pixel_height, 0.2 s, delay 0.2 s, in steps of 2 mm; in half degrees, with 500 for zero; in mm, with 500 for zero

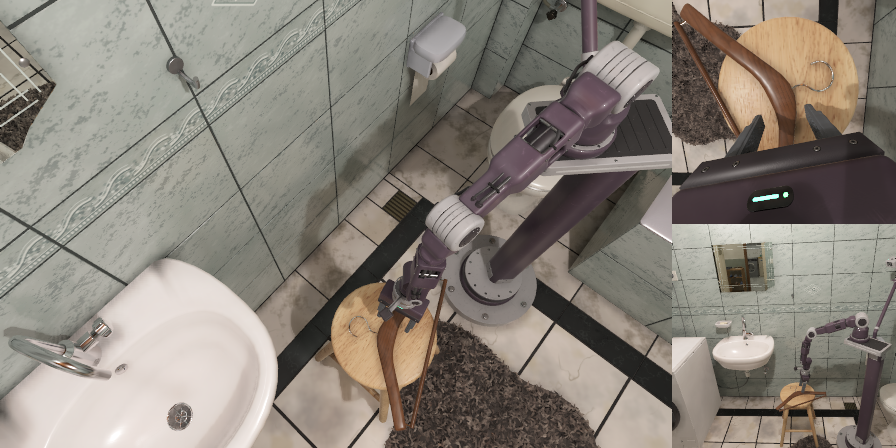R 116 1145 239, -10 98 -17, -86 0 51, 70. Camera 1658, -3 91 41, 100 3 0

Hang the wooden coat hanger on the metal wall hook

R392321255
